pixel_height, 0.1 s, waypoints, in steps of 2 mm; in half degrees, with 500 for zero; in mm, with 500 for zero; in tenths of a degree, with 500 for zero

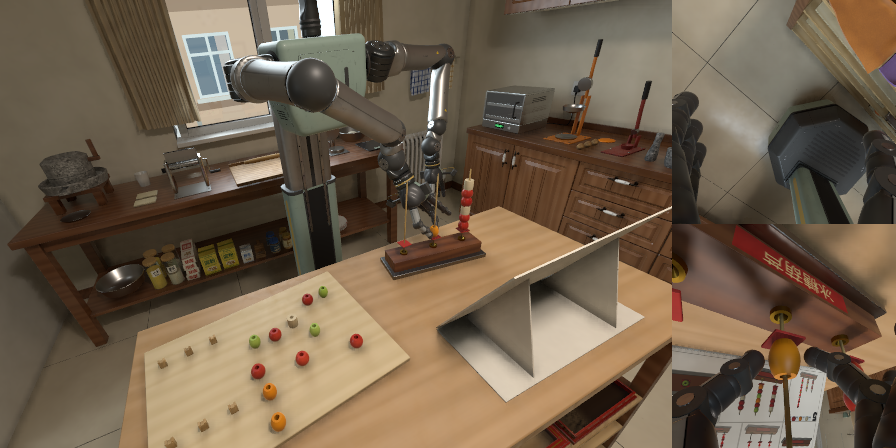R 234 484 768, 45 84 -31, 57 0 82, 32, tips 0 -25 145, 23 89 139, 0 24 147, -23 89 140. L 378 621 1217, 11 99 -13, -45 -7 -89, 126, tips 0 76 145, 23 -74 147, 0 -74 147, -23 -74 147. Base. Camera 1431, -5 50 87, 100 9 0

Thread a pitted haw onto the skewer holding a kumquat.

R416219478500500500509t500495500i500514491m500504500r500512490 L434199405500500500500 B500500500
